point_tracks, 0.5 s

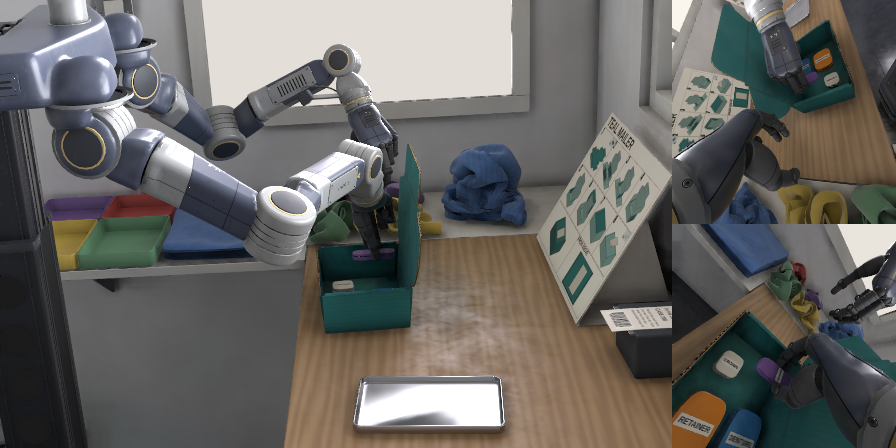R 72 47 1962, 26 90 34, -5 -34 94, 23, tips 15 28 124, 24 66 125, 7 66 125, -10 43 56, -22 42 51. L 73 -97 2106, 11 85 52, -44 -43 79, 51, tips 15 -13 124, 24 -80 125, 6 -80 125, -10 -40 67, -22 -39 59. Base. Camera 810, -6 -94 -34
0: (357.1, 189.4, 1.921)
1: (374.4, 251.9, 1.942)
2: (372.5, 243.7, 1.982)
3: (0.015, 0.028, 0.124)
4: (0.024, 0.066, 0.125)
5: (0.007, 0.066, 0.125)
6: (-0.010, 0.043, 0.056)
7: (-0.022, 0.042, 0.051)
10: (365.2, 121.7, 2.043)
11: (362.7, 168.3, 2.134)
12: (379.4, 182.1, 2.078)
13: (0.015, -0.013, 0.124)
14: (0.024, -0.080, 0.125)
15: (0.006, -0.080, 0.125)
16: (-0.010, -0.040, 0.067)
17: (-0.022, -0.039, 0.059)
base: (0.000, 0.000, 0.000)

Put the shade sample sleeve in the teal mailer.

0: (359.1, 221.4, 1.941)
1: (376.1, 281.2, 1.969)
2: (374.8, 275.4, 1.996)
3: (0.016, 0.041, 0.121)
4: (0.022, 0.059, 0.123)
5: (0.006, 0.060, 0.123)
6: (-0.011, 0.043, 0.056)
7: (-0.021, 0.041, 0.052)
10: (365.2, 121.7, 2.043)
11: (362.7, 168.3, 2.133)
12: (379.4, 182.1, 2.077)
13: (0.015, -0.013, 0.125)
14: (0.024, -0.079, 0.125)
16: (-0.010, -0.041, 0.067)
17: (-0.021, -0.039, 0.059)
